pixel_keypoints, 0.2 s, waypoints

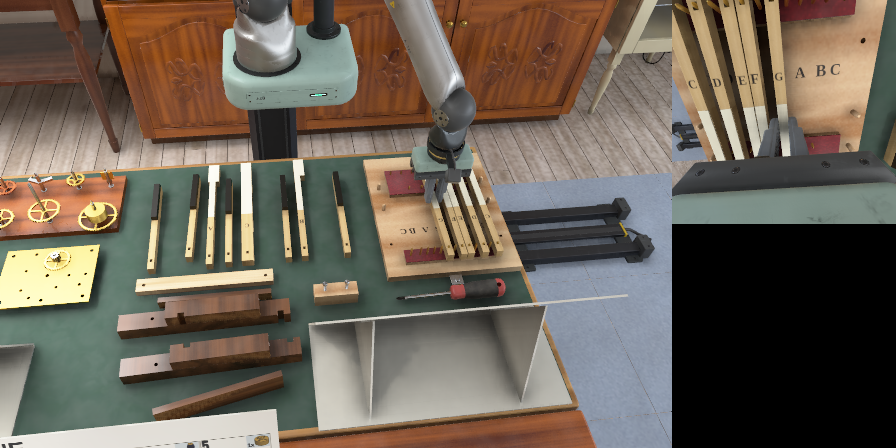R 202 -58 1159, -2 64 77, -99 8 -10, 12. Base. Camera 891, 2 -64 -76

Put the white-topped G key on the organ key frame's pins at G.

R606394501606456501584458500
